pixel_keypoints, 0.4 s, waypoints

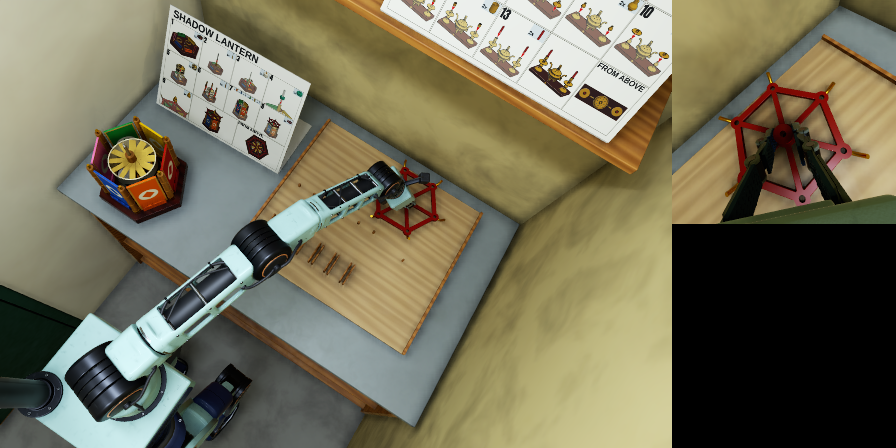R 202 -76 1419, 34 9 94, 46 85 -25, 29. Base. Camera 1321, 12 -33 -93

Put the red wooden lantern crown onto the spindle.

R561446490568452488573460493 B500500500
